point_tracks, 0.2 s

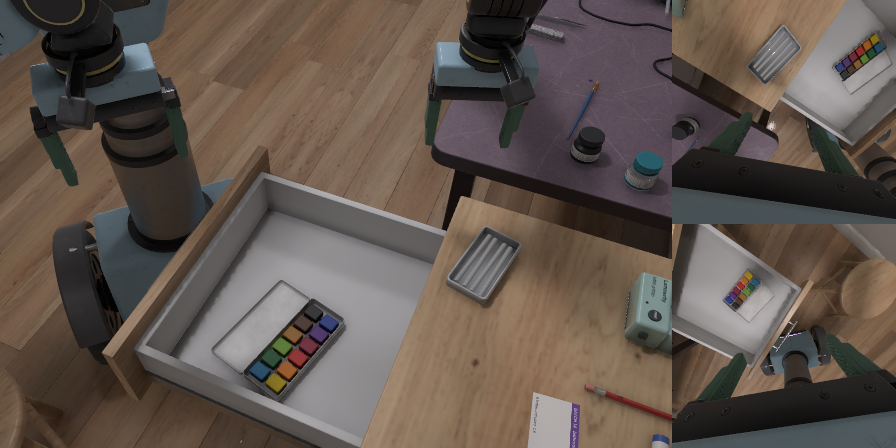R -232 -73 647, 0 64 77, -93 28 -24, 110. L 169 -114 749, -1 63 78, -100 -4 2, 85. Camera 810, 0 -64 -77
0: (91.0, 65.9, 0.555)
1: (183.5, 142.9, 0.662)
2: (64.4, 172.8, 0.632)
10: (486.3, 54.2, 0.656)
11: (425.6, 132.7, 0.750)
12: (507.7, 135.7, 0.748)

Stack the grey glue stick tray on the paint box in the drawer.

0: (90.5, 64.9, 0.554)
1: (183.3, 142.1, 0.662)
2: (64.0, 172.0, 0.631)
10: (500.5, 103.1, 0.666)
11: (440.3, 168.3, 0.768)
12: (521.4, 185.3, 0.748)
